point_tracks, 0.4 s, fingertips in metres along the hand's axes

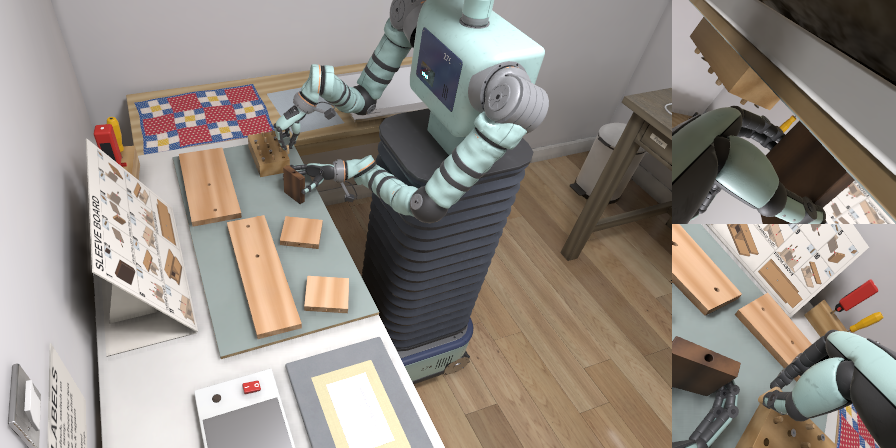R -132 -214 1434, -5 71 70, -94 22 -28, 0, tips 13 32 104, 14 47 106, 5 37 52. L -114 -113 1456, -72 47 -51, 69 53 -49, 64, tips 12 2 105, 18 -74 106, 3 -75 106. Base. Camera 1867, 5 -71 -70
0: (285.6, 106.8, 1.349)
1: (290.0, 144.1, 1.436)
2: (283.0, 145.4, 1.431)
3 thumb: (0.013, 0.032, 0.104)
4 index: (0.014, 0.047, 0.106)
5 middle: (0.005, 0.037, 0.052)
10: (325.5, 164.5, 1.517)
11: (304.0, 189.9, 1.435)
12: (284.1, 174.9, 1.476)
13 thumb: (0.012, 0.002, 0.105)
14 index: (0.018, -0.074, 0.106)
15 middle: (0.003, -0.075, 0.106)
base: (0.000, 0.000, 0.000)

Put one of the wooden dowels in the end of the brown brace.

0: (290.7, 119.0, 1.316)
1: (295.0, 156.5, 1.403)
2: (287.8, 157.9, 1.397)
3 thumb: (0.015, 0.042, 0.100)
4 index: (0.015, 0.037, 0.102)
10: (325.6, 164.6, 1.517)
11: (302.2, 188.6, 1.439)
12: (285.8, 176.3, 1.473)
13 thumb: (0.013, -0.023, 0.105)
14 index: (0.018, -0.058, 0.105)
15 middle: (0.004, -0.066, 0.104)
